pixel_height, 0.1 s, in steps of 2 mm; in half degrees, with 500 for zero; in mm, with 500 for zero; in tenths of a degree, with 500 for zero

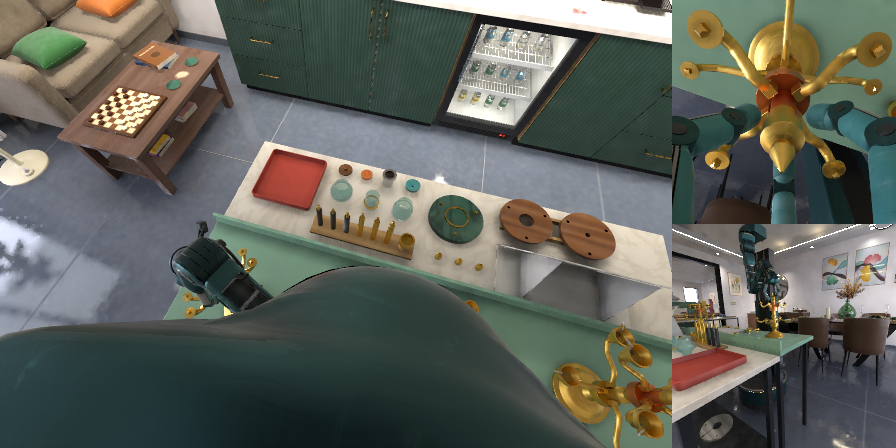R -283 684 195, 0 100 0, 91 0 -42, 41, tips 0 -29 153, 25 14 152, -24 14 153. Base. Camera 1719, 0 89 46, 100 0 0

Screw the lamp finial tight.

R217282518500482500501t500500500i500500500m499500500 B500500500
